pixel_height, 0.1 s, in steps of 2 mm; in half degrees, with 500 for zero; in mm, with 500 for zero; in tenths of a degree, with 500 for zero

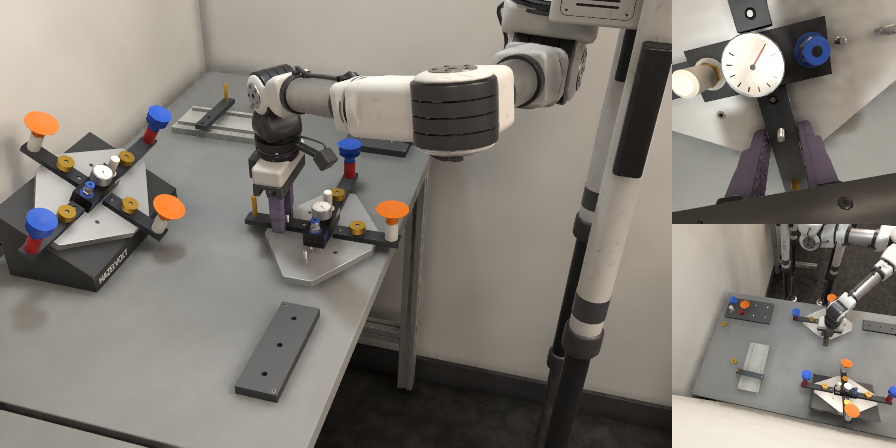R -91 686 1029, 0 100 0, -28 0 -96, 27. Base. Camera 1573, 0 56 83, 100 1 0

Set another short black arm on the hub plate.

R282219443500500500506 B500500500
